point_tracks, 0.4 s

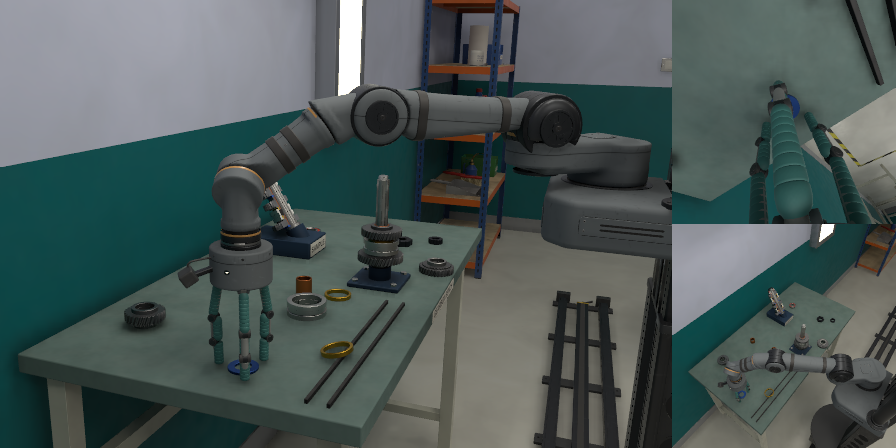R -154 225 1113, -2 97 25, 95 10 -29, 71. Base. Camera 516, 2 -97 -25
0: (240.7, 290.6, 1.083)
1: (217.0, 354.7, 1.126)
2: (266.9, 363.3, 1.100)
base: (0.000, 0.000, 0.000)

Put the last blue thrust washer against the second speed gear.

0: (241.0, 291.8, 1.083)
1: (224.5, 357.1, 1.122)
2: (259.5, 363.2, 1.104)
